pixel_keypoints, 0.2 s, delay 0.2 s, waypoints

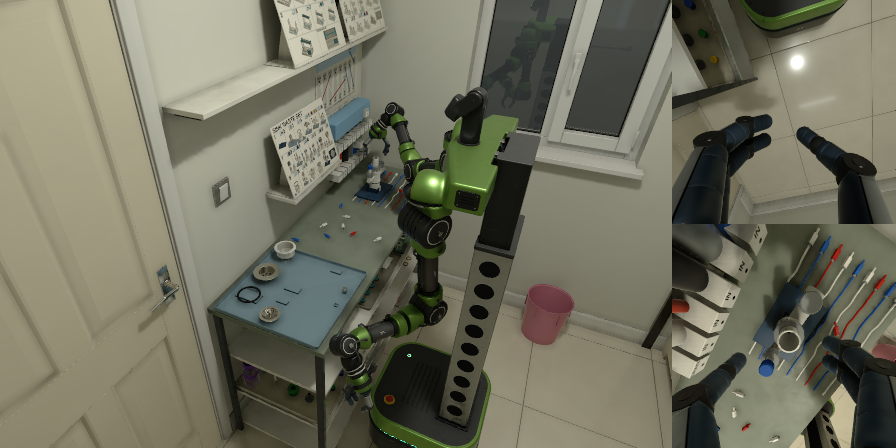R 202 -368 2271, -5 75 66, 98 -7 16, 83, tips 0 -51 146, 12 49 147, -12 50 147. L 73 592 1458, 0 83 55, 68 40 -61, 26, tips 0 22 146, 12 -21 146, -12 -21 146. Base. Camera 1980, 0 -83 -56

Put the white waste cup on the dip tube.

R544395462524415469544404484t500492499i500508500m500508500 L522733500525772502517762498i500500500m500500500 B500500500
